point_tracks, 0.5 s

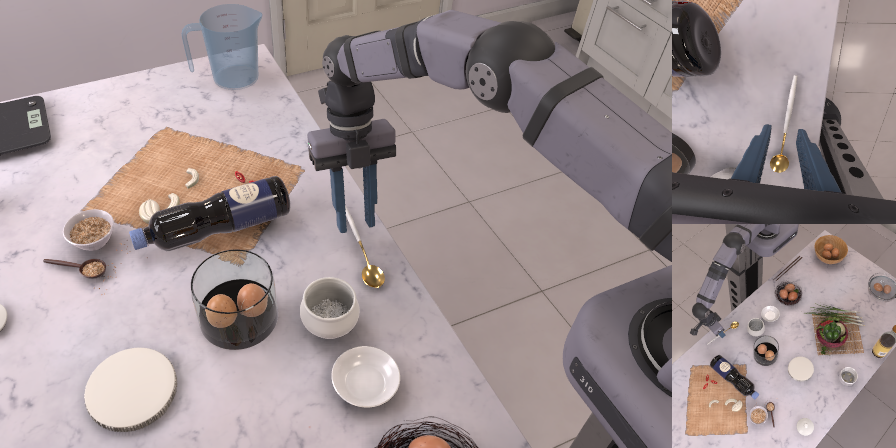R 33 -6 1048, 6 83 55, 96 -20 19, 37. Camera 809, 0 -68 -73
0: (351.4, 155.6, 0.982)
1: (338.3, 223.0, 1.043)
2: (371.1, 216.4, 1.054)

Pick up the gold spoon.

0: (352.4, 169.3, 1.005)
1: (339.5, 234.5, 1.066)
2: (371.7, 227.8, 1.077)
